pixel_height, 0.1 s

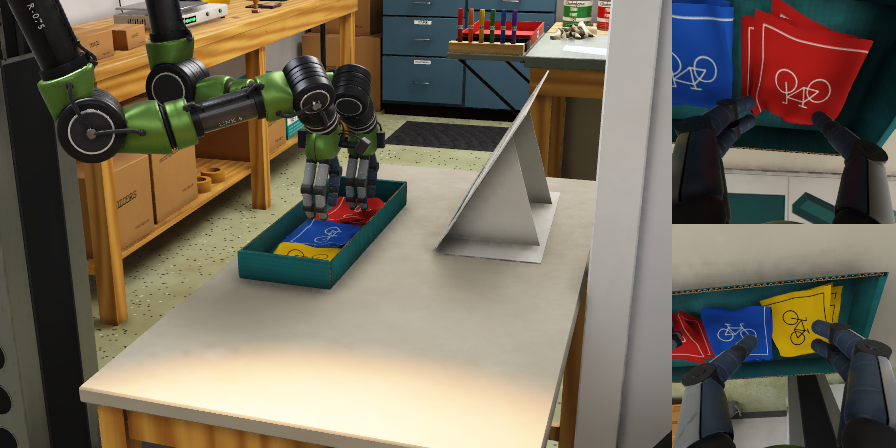R -26 519 1560, 0 100 0, -33 0 -94, 59, tips 0 -38 146, 12 38 147, -12 38 147. L 49 570 1762, 1 100 -1, 33 1 94, 62, tips 0 40 145, 12 -39 146, -12 -39 147. Base. Camera 621, 0 34 94, 100 1 0

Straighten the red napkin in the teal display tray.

R323205102500500500501t500499500i500501500m500500499 L366205031504500500502t500501500i500499500m500499500 B500500500
